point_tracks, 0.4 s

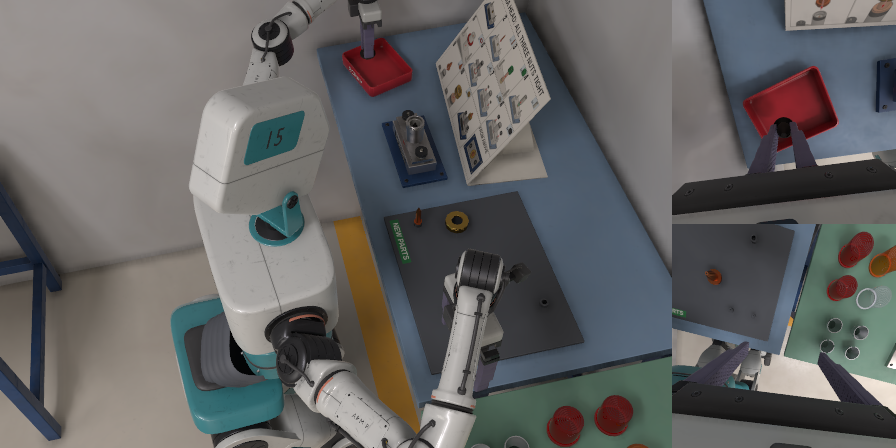R 228 224 1376, 4 59 81, 32 76 -57, 128. L 82 -456 2020, 4 59 81, 20 79 -58, 23. Base. Camera 1425, -4 -59 -81
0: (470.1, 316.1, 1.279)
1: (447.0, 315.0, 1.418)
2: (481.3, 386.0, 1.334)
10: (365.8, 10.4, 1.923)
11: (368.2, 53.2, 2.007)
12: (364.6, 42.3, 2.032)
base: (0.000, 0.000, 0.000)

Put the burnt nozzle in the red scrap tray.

0: (470.1, 316.1, 1.279)
1: (446.9, 315.0, 1.418)
2: (481.2, 386.1, 1.334)
10: (369.0, 19.4, 1.946)
11: (370.3, 58.5, 2.037)
12: (368.6, 53.4, 2.048)
